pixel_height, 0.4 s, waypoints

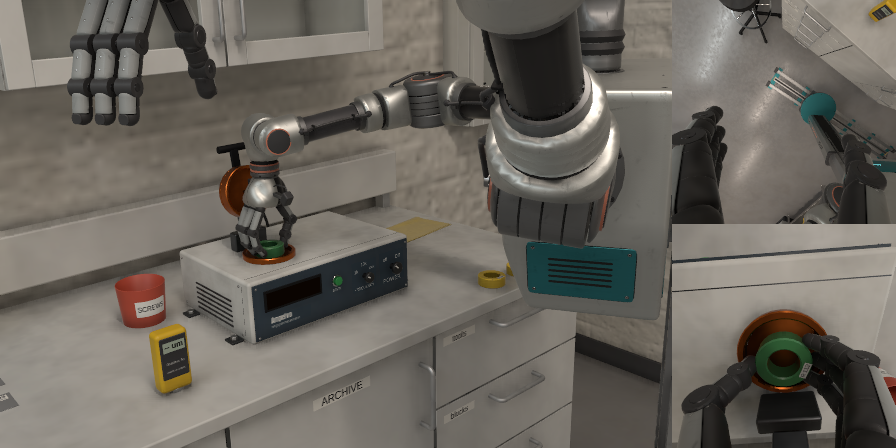R -164 483 1456, -3 100 0, -78 -2 -63, 55, tips 0 -37 145, 23 29 147, 0 36 147, -23 27 147. L -158 71 651, 0 100 0, 38 0 92, 126, tips 0 76 145, 23 -74 147, 0 -74 147, -23 -74 147. Base. Camera 639, -1 29 96, 100 5 0

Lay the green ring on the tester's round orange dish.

R268244154500500500485t500516497i500490498m500491499r500490498 L159092568 B500500500
